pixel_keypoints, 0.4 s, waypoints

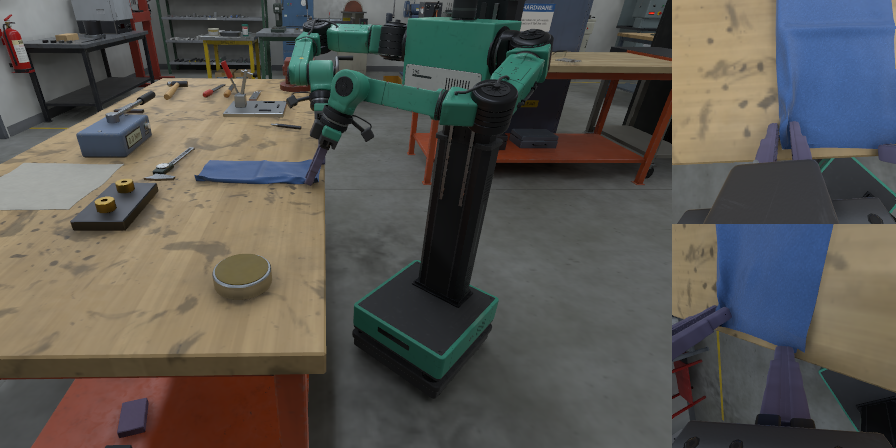R -37 -170 1077, 0 100 -2, -3 2 100, 0. L -63 -110 972, -41 81 43, -6 -49 87, 13. Camera 1280, 1 -87 -49

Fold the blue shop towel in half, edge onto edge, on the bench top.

R485337501485403498485406505 L492365497473430495473436501
